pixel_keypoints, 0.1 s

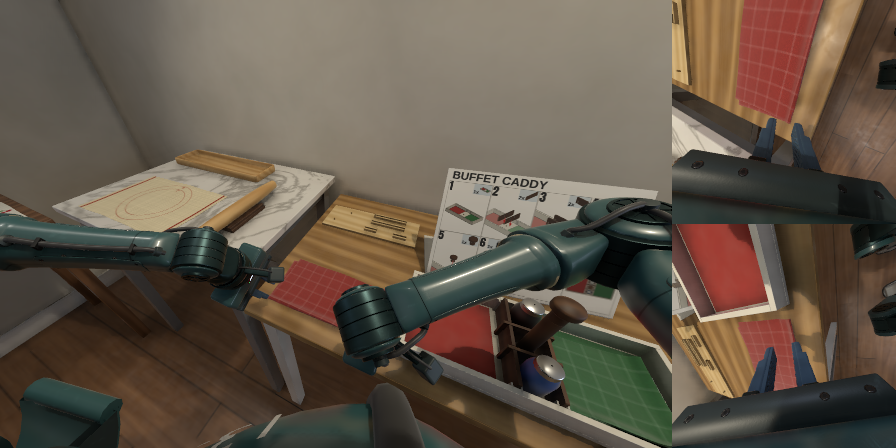R 70 203 424, 18 47 87, -36 85 -39, 23. L -157 142 502, 18 47 86, -37 85 -39, 23. Base. Camera 503, 0 -79 -61

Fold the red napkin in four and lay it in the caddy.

R533649504539640503532675503 L400570501425607500434580501 B500500500
